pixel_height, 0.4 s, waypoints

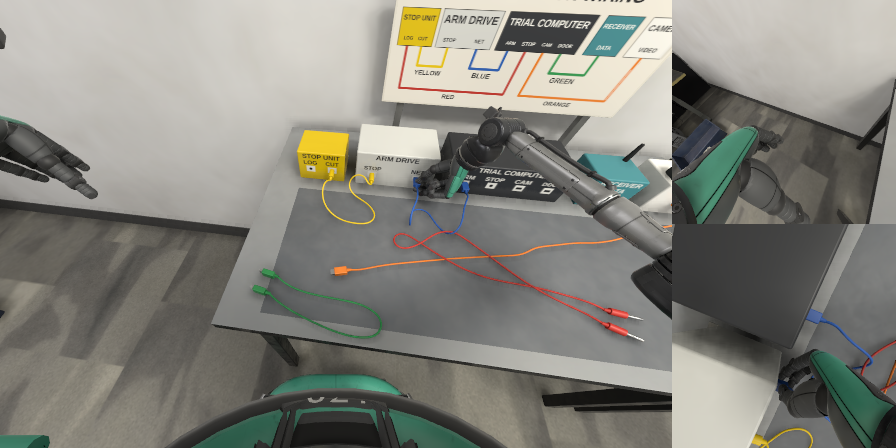R 214 469 493, -77 51 38, 49 86 -16, 3, tips 16 55 119, 24 75 128, 3 70 128, -10 40 66, -21 39 59. L -403 286 302, 33 94 4, 70 -21 -69, 96, tips 15 12 123, 21 -106 124, 4 -106 125, -13 -107 122, -28 -104 102. Base. Head 0 49. Camera 527, 0 80 60, 100 0 0

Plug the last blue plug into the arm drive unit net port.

R417179057502500500497t508514492i499489498m502485495r500500499l500500499 L083177239500500500500t500500500 B500500500 E500500
